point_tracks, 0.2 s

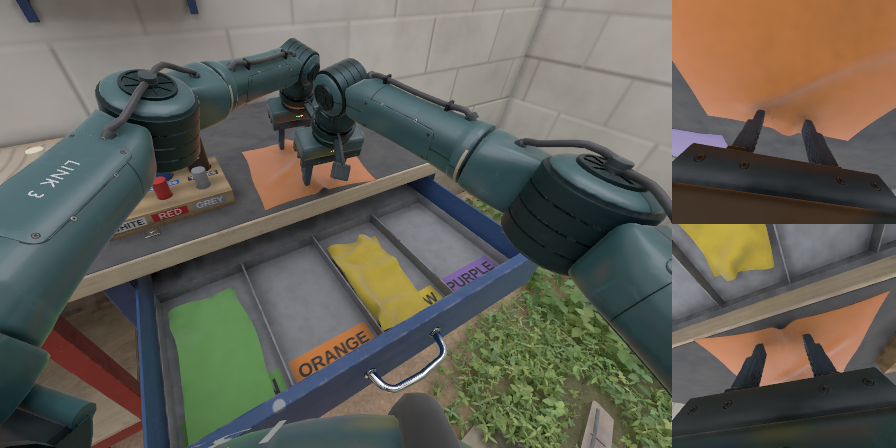R -30 -98 576, -18 42 89, -91 27 -31, 52. L -102 -202 696, -17 41 90, -92 27 -30, 53. Base. Head 14 41. Camera 1175, 0 -75 -66
0: (330.0, 132.7, 0.469)
1: (336.6, 170.4, 0.587)
2: (303.3, 178.2, 0.565)
10: (295.4, 101.3, 0.589)
11: (278.5, 143.0, 0.685)
12: (307.1, 137.6, 0.707)
base: (0.000, 0.000, 0.000)
head: (0.251, 0.721)

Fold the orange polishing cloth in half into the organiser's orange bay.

0: (329.1, 133.1, 0.469)
1: (336.1, 170.3, 0.587)
2: (302.7, 178.0, 0.566)
10: (295.3, 101.3, 0.589)
11: (278.4, 143.0, 0.685)
12: (307.1, 137.6, 0.707)
